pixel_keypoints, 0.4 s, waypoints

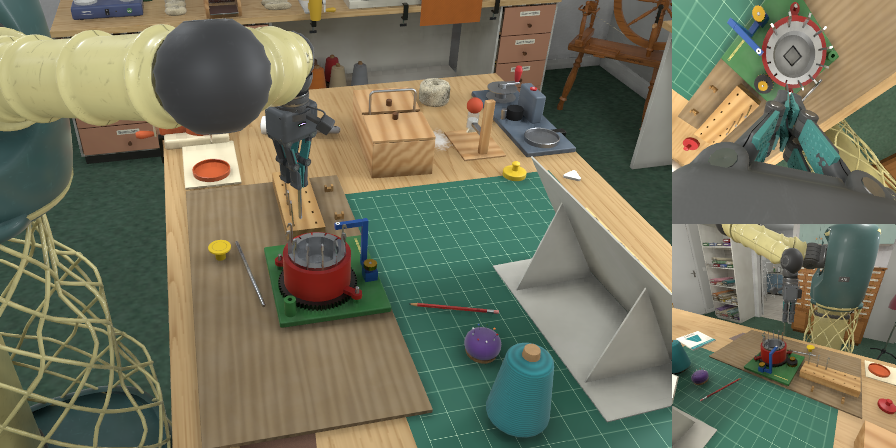R -79 -90 1269, 0 82 58, -74 39 -55, 2. Base. Camera 919, 0 -81 -58

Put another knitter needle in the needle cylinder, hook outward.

R455370519461451517455456520 B500500500
